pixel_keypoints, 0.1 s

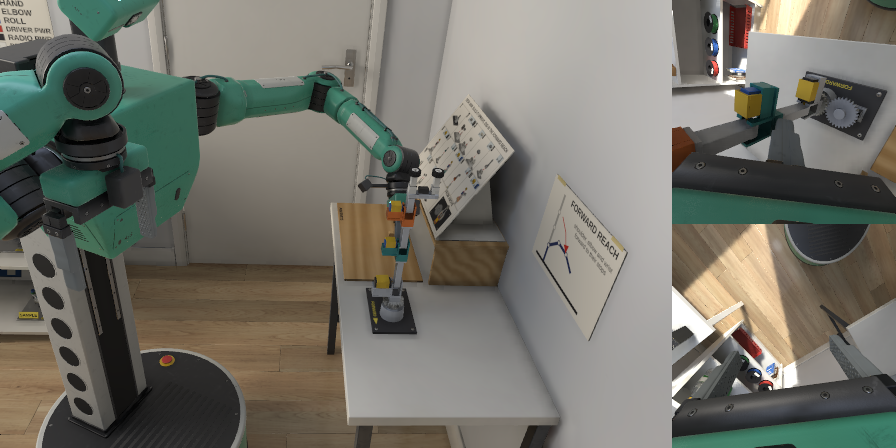R -264 33 630, -6 85 52, 39 -46 80, 110. L 152 55 1262, -3 99 -10, -8 10 99, 0. Base. Camera 903, 6 -85 -53

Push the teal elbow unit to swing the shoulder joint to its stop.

R261401501 L567465462563540484565542478 B500500500
